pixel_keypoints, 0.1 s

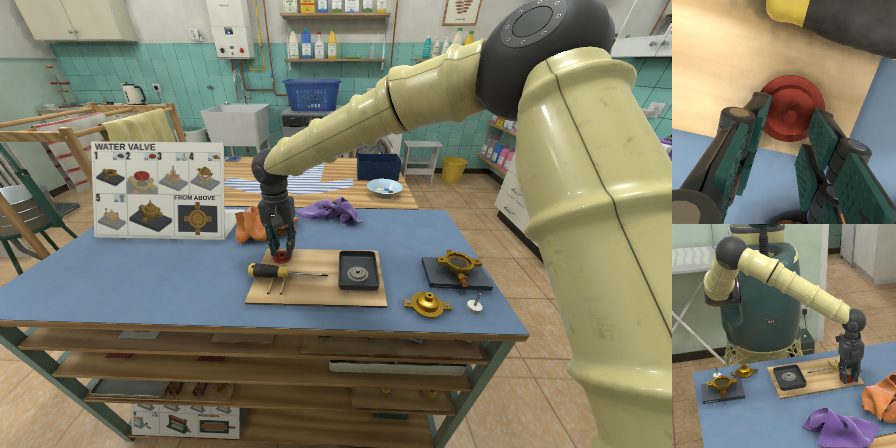R -151 63 704, 0 84 55, -100 -4 7, 32. Camera 474, 0 -84 -55

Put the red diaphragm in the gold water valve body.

R441476499449532501442532498
